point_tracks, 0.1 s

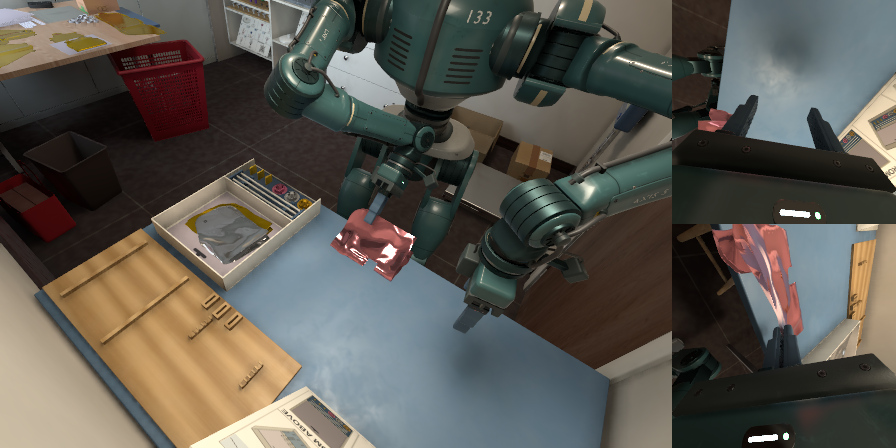R 80 -12 750, -48 87 14, -37 -5 -93, 2. L 210 128 518, -8 67 74, -46 63 -63, 70. Base. Camera 1371, 8 -67 -74
0: (395.8, 171.4, 0.733)
1: (370.9, 217.9, 0.760)
2: (368.2, 217.3, 0.740)
10: (501.0, 258.8, 0.429)
11: (460.6, 326.7, 0.489)
12: (472.0, 282.2, 0.546)
base: (0.000, 0.000, 0.000)

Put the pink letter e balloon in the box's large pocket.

0: (394.0, 165.8, 0.703)
1: (369.2, 214.5, 0.737)
2: (365.8, 214.1, 0.714)
10: (501.2, 258.7, 0.429)
11: (460.7, 326.7, 0.489)
12: (472.1, 282.2, 0.545)
